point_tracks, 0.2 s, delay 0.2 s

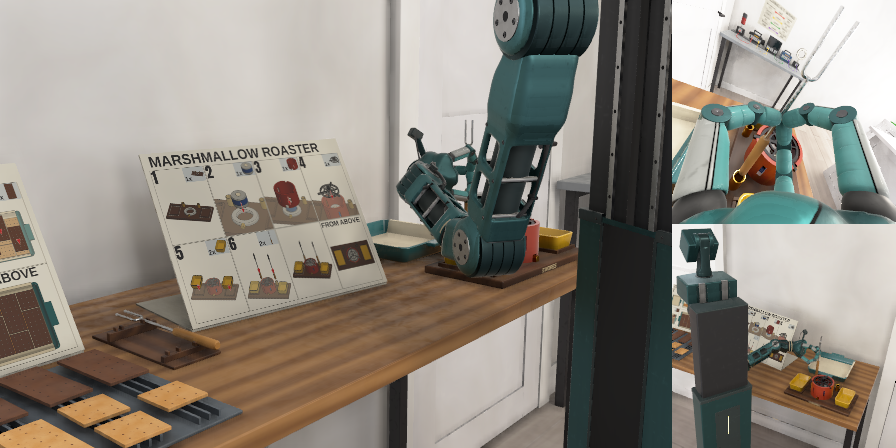R 275 -108 1605, 75 -13 64, 66 14 -74, 2, tips 0 -12 136, 6 4 136, -7 4 136. Base. Camera 408, 0 -98 -20
0: (430.8, 175.3, 1.528)
1: (466.7, 169.1, 1.613)
2: (475.2, 170.1, 1.597)
3: (0.000, -0.012, 0.136)
4: (0.006, 0.004, 0.136)
5: (-0.007, 0.004, 0.136)
base: (0.000, 0.000, 0.000)

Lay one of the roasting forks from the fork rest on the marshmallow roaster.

0: (430.4, 176.5, 1.528)
1: (467.0, 170.7, 1.612)
2: (474.7, 171.7, 1.598)
3: (0.000, -0.009, 0.134)
4: (0.002, 0.001, 0.133)
5: (-0.004, 0.002, 0.133)
